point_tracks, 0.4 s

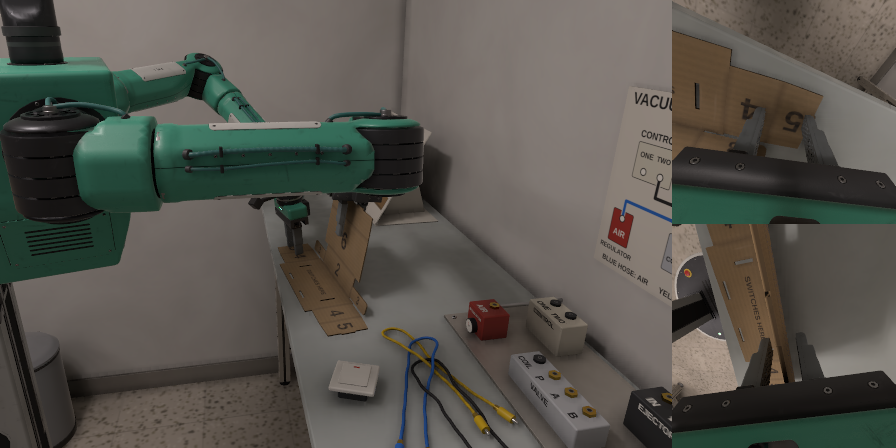R 26 13 1118, -16 94 31, 93 4 36, 28. L -104 55 1302, 7 91 40, -43 -33 84, 43. Base. Camera 541, 1 -93 -36
0: (356.5, 175.9, 1.080)
1: (336.8, 228.8, 1.109)
2: (357.0, 229.5, 1.127)
10: (288.7, 200.4, 1.254)
11: (289.6, 240.2, 1.328)
12: (298.5, 249.3, 1.275)
base: (0.000, 0.000, 0.000)

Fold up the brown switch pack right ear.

0: (360.5, 176.1, 1.069)
1: (332.5, 230.0, 1.088)
2: (369.3, 230.3, 1.123)
10: (288.6, 203.0, 1.258)
11: (289.6, 242.5, 1.332)
12: (298.5, 251.7, 1.279)
